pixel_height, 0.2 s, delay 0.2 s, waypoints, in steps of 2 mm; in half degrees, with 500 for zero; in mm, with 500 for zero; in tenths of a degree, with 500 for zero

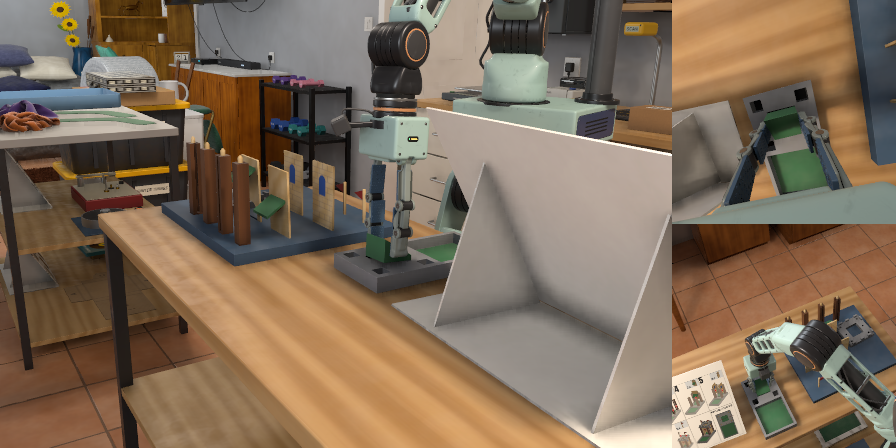R 81 305 948, -3 100 -9, -51 6 86, 48. Base. Camera 1183, 0 29 96, 100 -1 0

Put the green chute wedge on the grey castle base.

R386240437509500497490 B500500500
